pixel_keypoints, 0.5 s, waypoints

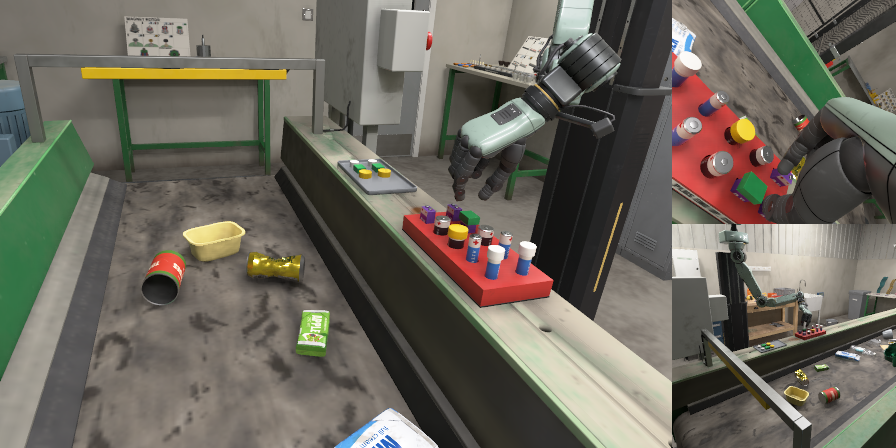R 239 -56 850, -16 76 64, -96 4 -28, 14, tips 20 33 149, 20 80 150, 8 53 89, -13 48 79. Base. Camera 590, 5 -91 -41

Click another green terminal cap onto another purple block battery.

R627337562616424557597425556t500500500i500500500m500500500r500500500 B500500500
